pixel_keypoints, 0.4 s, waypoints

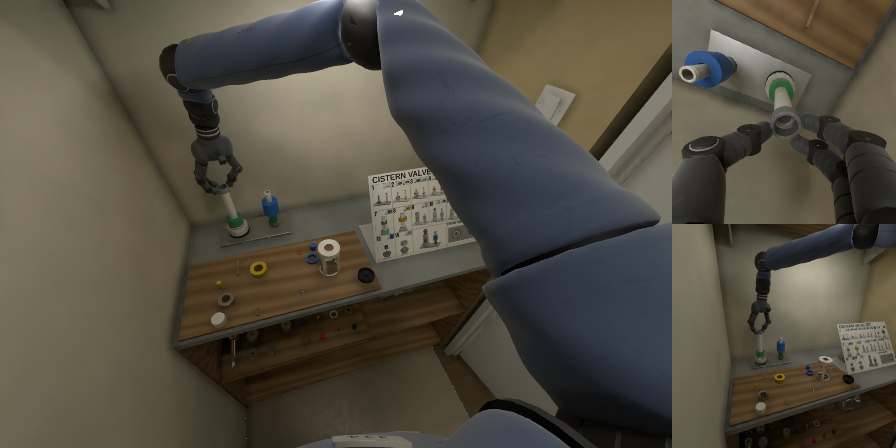R -376 -132 835, -14 65 75, -82 35 -46, 25, tips 0 -25 176, 15 28 178, -15 18 177. Camera 1541, 0 -71 -70

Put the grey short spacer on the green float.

R384419557395459547386463556t500508498i500488497m500499500
